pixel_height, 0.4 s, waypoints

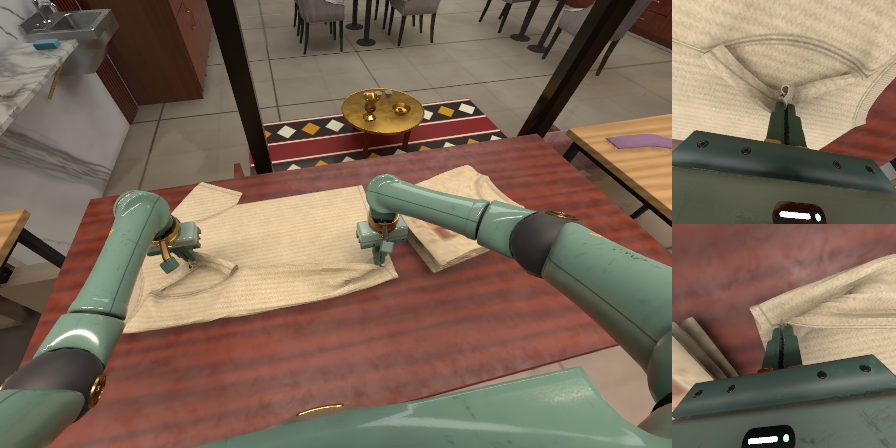R 111 628 377, 4 99 -17, -98 0 -21, 3. L -368 606 372, -4 99 15, -98 0 -21, 3. Base. Head -10 52. Camera 675, 0 79 62, 100 0 0

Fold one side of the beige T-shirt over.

R377259035496500499499 L193259040499500500499 B500500500 E501500
